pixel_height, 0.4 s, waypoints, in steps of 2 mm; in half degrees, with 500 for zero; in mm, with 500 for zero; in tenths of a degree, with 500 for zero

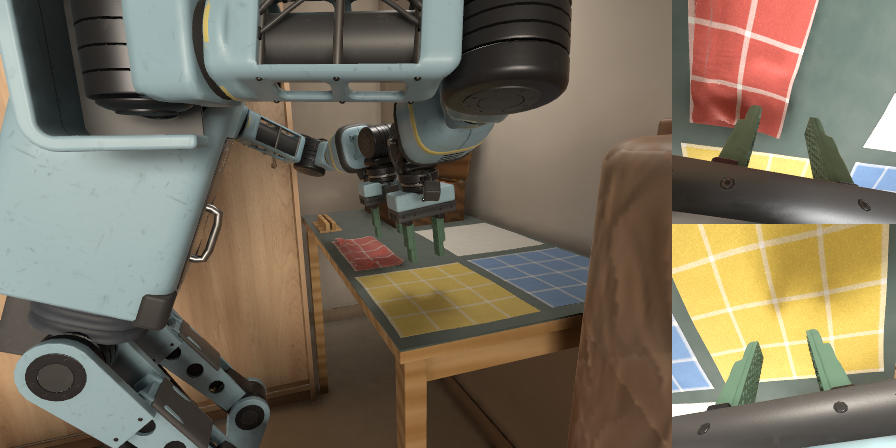R 155 221 627, 10 99 2, -97 11 -24, 44. L 113 224 806, 10 99 3, 97 -10 24, 44. Base. Camera 1073, -1 24 97, 100 6 0

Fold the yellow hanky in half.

R475268417499501506497 L423241415498500506503 B500500500
